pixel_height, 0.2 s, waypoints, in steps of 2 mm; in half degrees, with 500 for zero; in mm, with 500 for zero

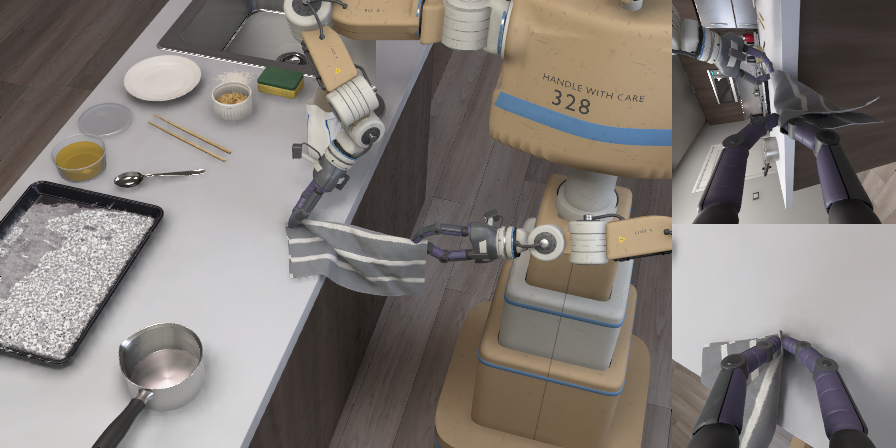R -112 1309 1328, -57 78 -25, 1 31 95, 0, tips 0 -11 148, 0 5 148. L 131 1291 1235, -94 24 24, 23 97 -6, 0, tips 0 2 146, 0 -11 148. Camera 2239, -2 71 71, 100 2 0

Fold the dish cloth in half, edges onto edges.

R297214464500500500500t500522489i500473485 L423245466499501498500t500468476i500547463
